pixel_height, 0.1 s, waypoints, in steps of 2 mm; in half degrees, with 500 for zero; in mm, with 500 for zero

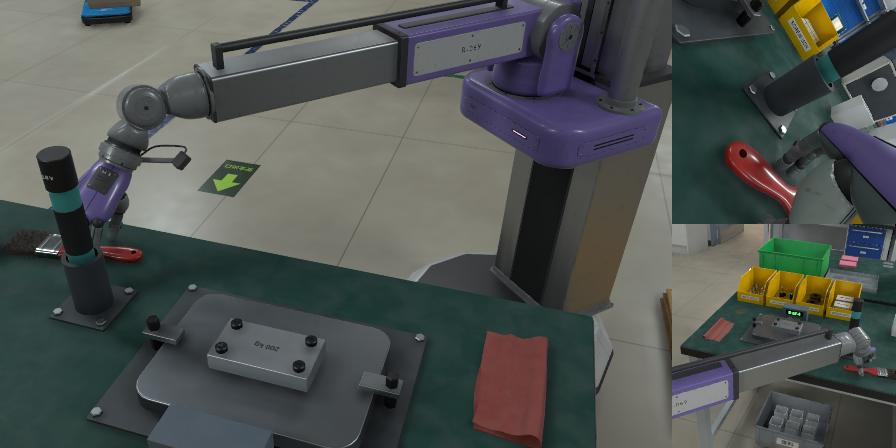R -370 609 835, -27 96 8, -30 0 -95, 48, tips 15 16 122, 23 79 123, 6 79 123, -8 32 78, -18 32 71. Camera 1425, 0 56 83, 100 -1 0

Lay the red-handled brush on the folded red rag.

R099245408500498500497t500503500i500498500m500496500r500500499l500500500
